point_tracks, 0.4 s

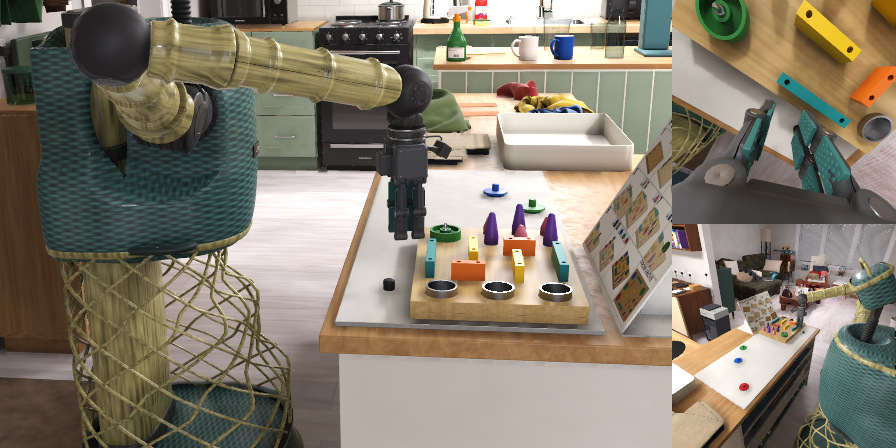R 121 2 1516, 2 95 30, 17 30 -94, 34. Base. Camera 562, -2 -95 -30
0: (405.3, 156.1, 1.479)
1: (401.5, 219.4, 1.541)
2: (409.1, 228.7, 1.490)
base: (0.000, 0.000, 0.000)

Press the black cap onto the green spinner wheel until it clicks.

0: (397.1, 159.0, 1.458)
1: (393.8, 223.4, 1.519)
2: (400.8, 232.7, 1.469)
